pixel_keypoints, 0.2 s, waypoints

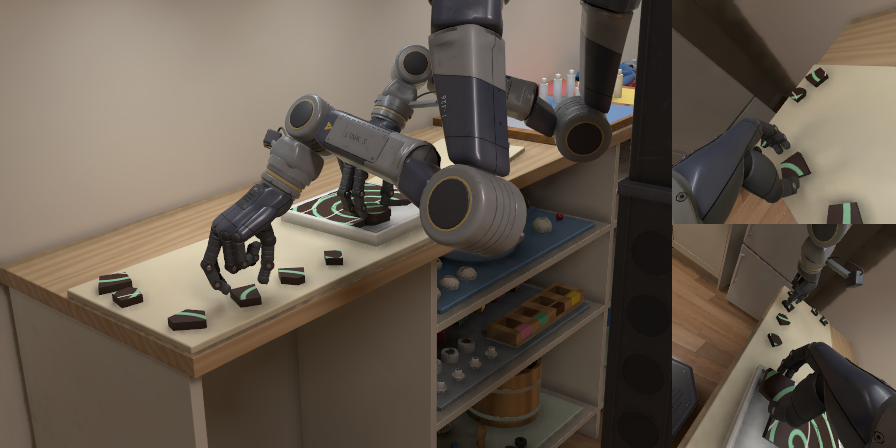R 57 -30 1461, 3 94 33, -74 24 -63, 41, tips 15 17 124, 24 72 126, 6 74 125, -10 43 56, -22 42 51. L -129 76 1247, 2 94 33, 91 -16 39, 42, tips 15 -18 124, 24 -75 125, 7 -75 125, -10 -40 66, -22 -39 59. Base. Camera 532, -4 -94 -34

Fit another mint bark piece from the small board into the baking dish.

R534374502544476499524486505t502510499i499496499m500496499r500499500l500500500 L402457500430574501385586499t500500500i500500500m500500500r500500500l500500500 B500500500
